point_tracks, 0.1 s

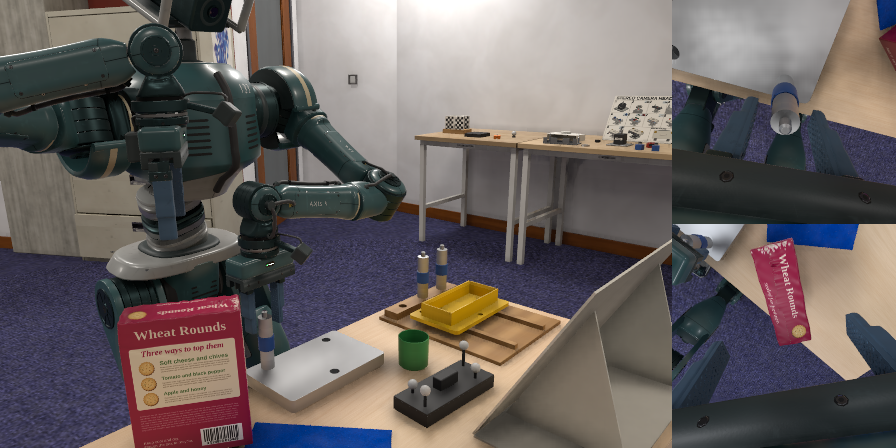R -214 -8 733, 3 97 26, 18 25 -95, 110. L -123 165 957, 3 97 26, -68 21 -71, 48. Base. Camera 1249, -3 -97 -26
0: (162.1, 124.2, 0.701)
1: (176.5, 205.7, 0.794)
2: (166.6, 229.9, 0.671)
10: (259.1, 252.6, 0.926)
11: (247.8, 326.0, 0.933)
12: (278.2, 313.0, 0.981)
base: (0.000, 0.000, 0.000)

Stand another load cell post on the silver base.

10: (257.8, 233.5, 0.918)
11: (246.4, 307.8, 0.925)
12: (277.2, 295.5, 0.972)
